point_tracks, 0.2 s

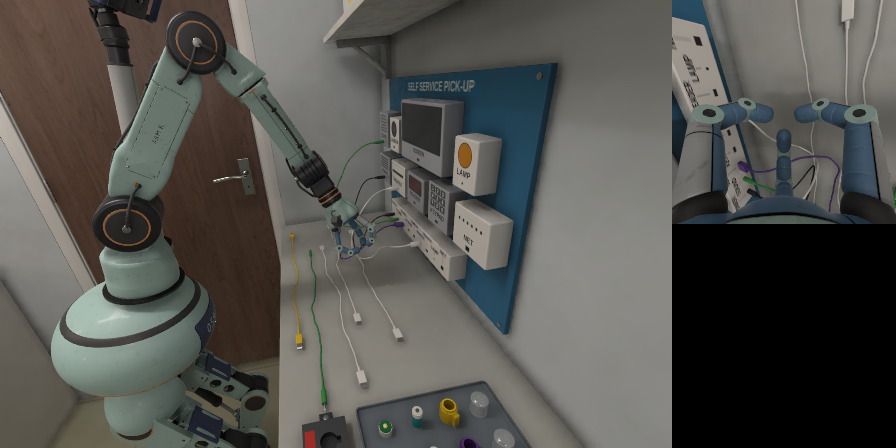R 77 64 828, 56 81 16, -65 31 69, 26, tips 0 -21 132, 18 11 132, -18 10 133. Base. Camera 539, -9 -90 -42
0: (338.5, 210.3, 0.808)
1: (369.9, 244.5, 0.811)
2: (357.6, 249.0, 0.844)
3: (0.000, -0.021, 0.132)
4: (0.018, 0.011, 0.132)
5: (-0.018, 0.010, 0.133)
base: (0.000, 0.000, 0.000)

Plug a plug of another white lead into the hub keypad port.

0: (335.8, 215.6, 0.791)
1: (364.7, 253.6, 0.787)
2: (353.2, 256.3, 0.823)
4: (0.018, 0.010, 0.132)
